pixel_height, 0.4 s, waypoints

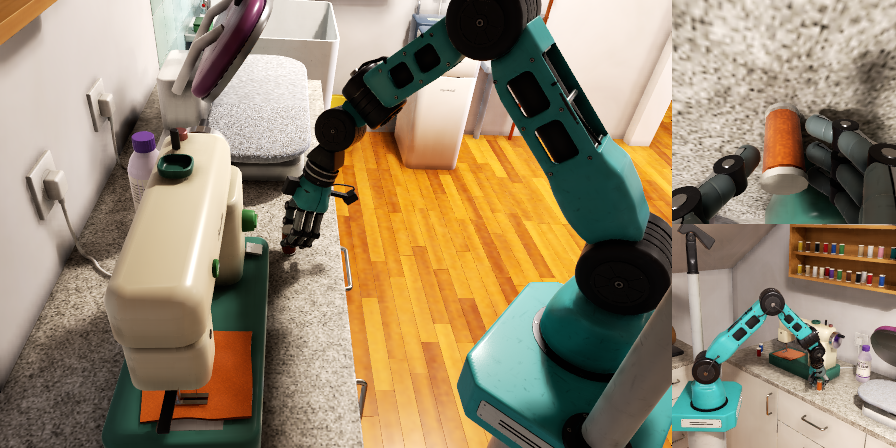R -41 617 767, -35 93 -14, 37 0 -93, 29, tips 0 -23 122, 19 21 123, 0 21 123, -19 21 123. Camera 660, 4 61 79, 100 -7 0

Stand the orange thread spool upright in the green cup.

R290233043500500500486t500510498i500494499m500494499r500494499
